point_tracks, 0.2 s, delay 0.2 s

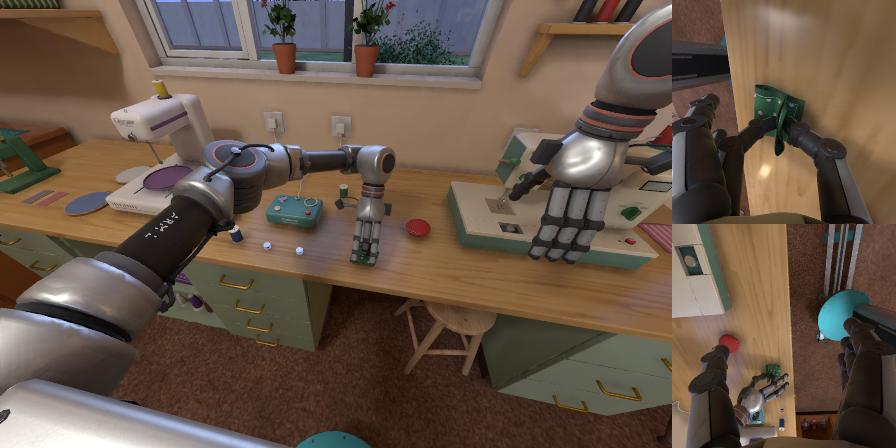R 336 -9 386, 0 73 68, -19 67 -72, 126, tips 0 -75 145, 23 74 146, 0 74 147, -23 74 147. L 83 65 641, -8 94 33, 18 -31 93, 0, tips 0 5 145, 23 -78 145, 0 -12 146, -23 -78 145. Base. Camera 713, 0 -73 -68
0: (585.6, 151.3, 0.304)
1: (516.0, 193.2, 0.438)
2: (554.0, 250.5, 0.333)
3: (0.000, -0.075, 0.145)
4: (0.023, 0.074, 0.146)
5: (0.000, 0.074, 0.147)
6: (-0.023, 0.074, 0.147)
10: (369.9, 204.8, 0.602)
11: (364.5, 244.4, 0.650)
12: (364.1, 247.3, 0.632)
13: (0.000, 0.005, 0.145)
14: (0.023, -0.078, 0.145)
15: (0.000, -0.012, 0.146)
16: (-0.023, -0.078, 0.145)
base: (0.000, 0.000, 0.000)

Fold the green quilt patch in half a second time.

0: (585.6, 151.3, 0.304)
1: (516.0, 193.2, 0.438)
2: (554.0, 250.5, 0.334)
3: (0.000, -0.076, 0.145)
5: (0.000, 0.074, 0.146)
10: (370.1, 205.0, 0.599)
11: (364.9, 243.2, 0.658)
12: (364.0, 249.3, 0.618)
13: (0.000, 0.022, 0.145)
14: (0.023, -0.100, 0.132)
15: (0.000, -0.020, 0.146)
16: (-0.023, -0.095, 0.135)
